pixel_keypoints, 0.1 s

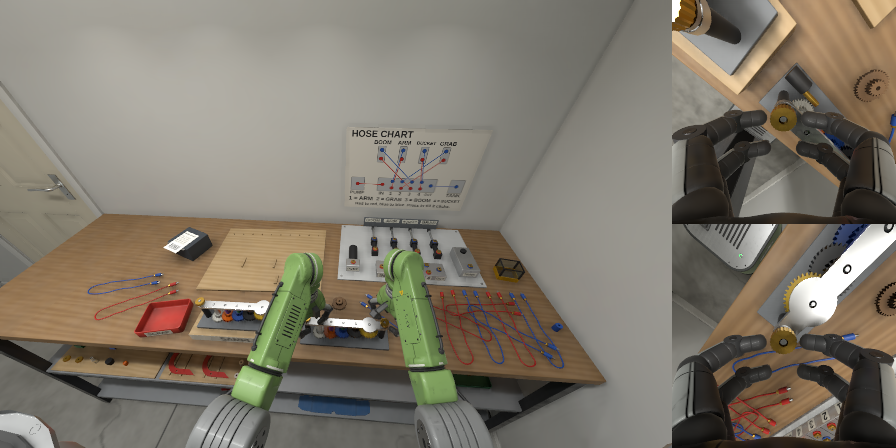R 161 296 719, 0 77 63, -64 -49 60, 32, tips 19 -24 130, 18 24 130, -18 22 130, -18 -22 130. L -77 303 712, 0 78 63, 77 -40 49, 33, tips 18 24 131, 18 -25 130, -18 -22 130, -18 22 130. Base. Camera 770, 0 -77 -63

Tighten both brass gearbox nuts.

R554606506556644519542636492t500501500i500499500m500502501r500499500 L473610509479634512472653505t500499500i500501500m500499500r500501500 B500500500
